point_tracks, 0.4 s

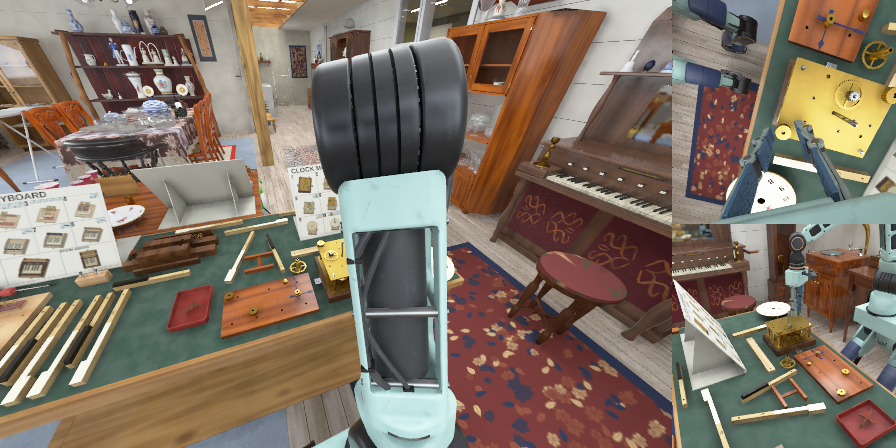R 91 112 671, 0 81 58, -77 -37 52, 39. Base. Camera 603, 0 -81 -58
0: (369.1, 228.2, 0.602)
1: (373.9, 264.9, 0.656)
2: (357.5, 255.9, 0.687)
base: (0.000, 0.000, 0.000)

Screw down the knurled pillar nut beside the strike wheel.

0: (369.3, 228.2, 0.601)
1: (375.0, 263.7, 0.660)
2: (356.6, 257.0, 0.682)
